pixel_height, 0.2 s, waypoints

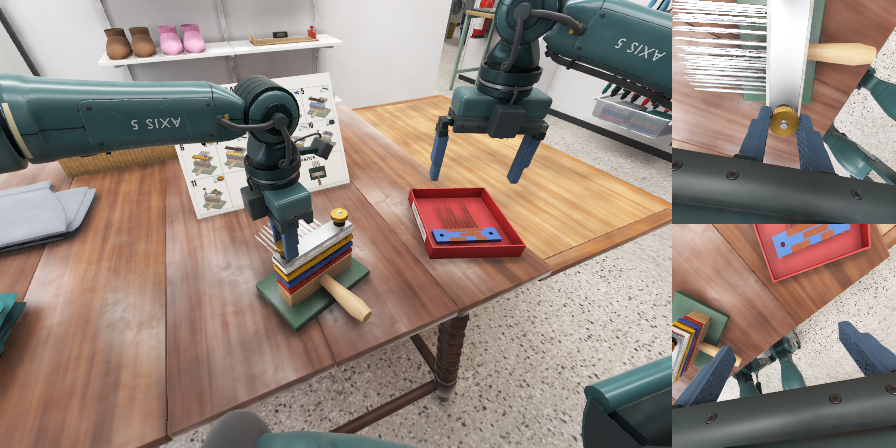R 214 246 406, 0 100 0, 100 0 -6, 110. L -79 332 336, 0 100 0, 55 0 -84, 28. Base. Camera 488, 0 65 76, 100 0 0

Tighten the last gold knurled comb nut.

R473172242 L284243156500558500472 B500500500
